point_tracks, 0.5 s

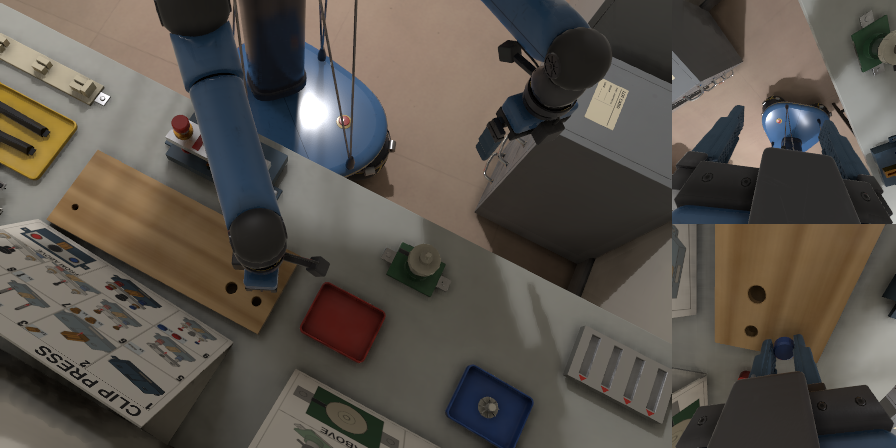R -119 84 971, -7 31 95, 4 -95 31, 25. L 284 -135 914, -7 30 95, -93 33 -17, 94. Base. Camera 1011, 7 -31 -95
0: (261.4, 253.9, 0.857)
1: (264.3, 284.9, 0.964)
2: (266.4, 259.3, 0.978)
10: (542.5, 100.9, 0.800)
11: (480.2, 149.6, 0.904)
12: (542.5, 128.2, 0.924)
base: (0.000, 0.000, 0.000)

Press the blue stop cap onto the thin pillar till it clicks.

0: (251.2, 182.4, 0.825)
1: (255.7, 219.8, 0.933)
2: (257.5, 199.4, 0.944)
10: (542.5, 100.3, 0.800)
11: (480.1, 149.2, 0.904)
12: (542.4, 127.8, 0.923)
